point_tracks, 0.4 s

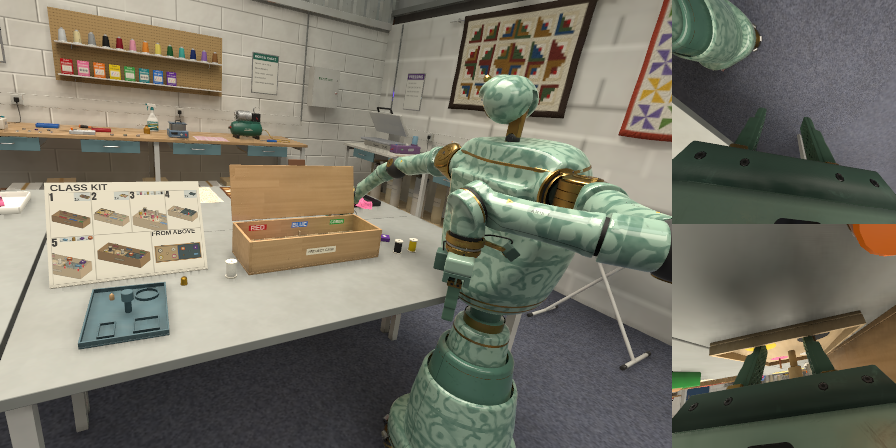R -54 11 1716, -68 72 -16, 52 32 -79, 50. L 224 164 729, -11 95 31, -37 25 -89, 49. Base. Camera 1368, 10 -95 -31
0: (340.8, 207.1, 1.735)
1: (319.7, 223.1, 1.743)
2: (327.2, 227.9, 1.688)
10: (461.4, 250.0, 0.692)
11: (446.7, 314.4, 0.698)
12: (450.1, 298.5, 0.760)
base: (0.000, 0.000, 0.000)

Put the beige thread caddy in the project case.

0: (340.6, 207.1, 1.734)
1: (319.6, 223.2, 1.743)
2: (327.1, 228.0, 1.688)
10: (460.8, 249.8, 0.693)
11: (446.3, 314.1, 0.698)
12: (449.6, 298.3, 0.760)
